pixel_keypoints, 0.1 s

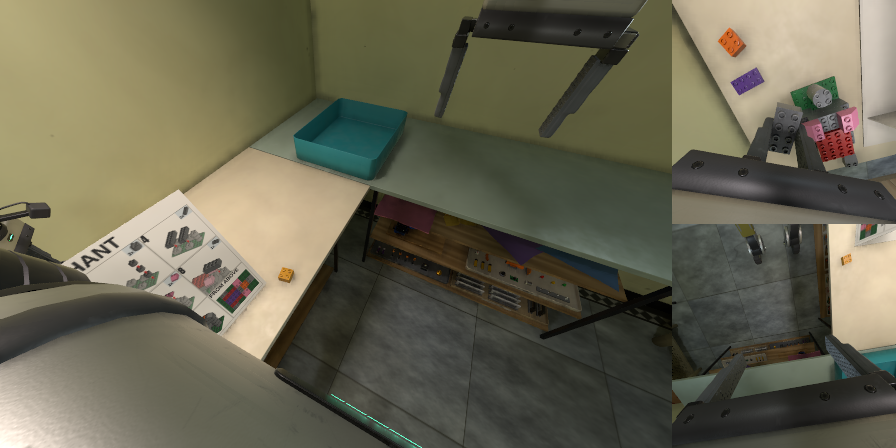R 193 -134 274, 0 64 77, -91 -32 27, 110. L -622 103 488, 0 64 77, 50 67 -55, 30. Base. Head 25 50. Camera 1343, 0 -64 -77

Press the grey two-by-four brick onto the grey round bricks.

R734125500 L150523479216582491216563476 B500500500
